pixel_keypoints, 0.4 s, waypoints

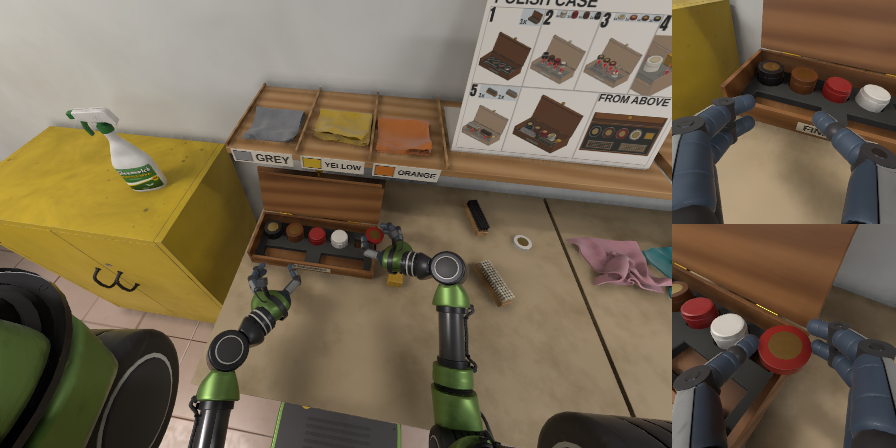R 113 31 767, -34 -45 82, 89 -44 13, 48, tips 0 -33 146, 12 30 146, -12 33 147. L -158 121 708, -7 -56 82, 100 -7 4, 56, tips 0 37 145, 12 -36 147, -12 -36 147. Base. Camera 1531, 0 -60 -80

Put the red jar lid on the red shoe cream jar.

R514537531485516519501500524t500502500i500499500m500496499 L434621500453565500428568500t500499500i500500500m500500500
